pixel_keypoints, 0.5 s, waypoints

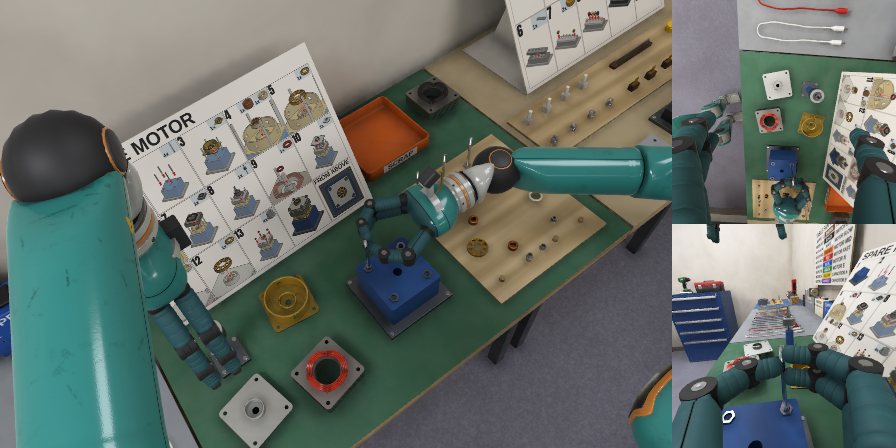R 42 33 769, -86 49 -15, -49 -69 54, 0, tips 0 -9 130, 12 6 131, -12 6 131. L -153 92 542, 11 56 82, -58 -63 51, 126, tips 0 75 145, 12 -74 147, -12 -74 147. Base. Camera 778, -11 -56 -82

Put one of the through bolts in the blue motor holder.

R596476506531542507524528507t500509493i500493496m500494496 L302543500
